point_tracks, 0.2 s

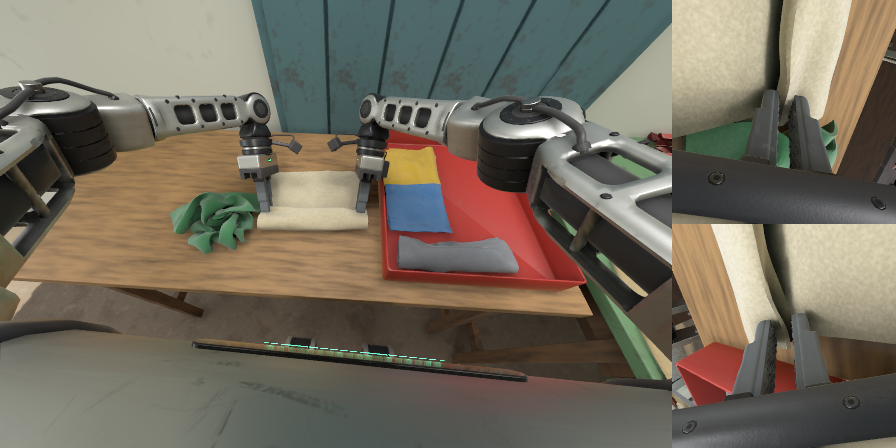R 60 -43 544, -13 93 35, 1 -35 94, 14. L -168 -43 543, 5 94 33, -8 34 -94, 10. Base. Head 5 58. Camera 1270, 0 -53 -85
0: (368.8, 154.3, 0.502)
1: (360.4, 207.4, 0.528)
2: (359.1, 203.5, 0.560)
10: (257.4, 153.4, 0.503)
11: (263.4, 206.8, 0.529)
12: (268.0, 203.6, 0.557)
base: (0.000, 0.000, 0.000)
head: (0.088, 1.011)

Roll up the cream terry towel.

0: (368.7, 152.6, 0.501)
1: (360.3, 206.0, 0.527)
2: (359.0, 201.9, 0.561)
10: (257.1, 152.2, 0.501)
11: (262.9, 206.1, 0.526)
12: (268.5, 202.0, 0.560)
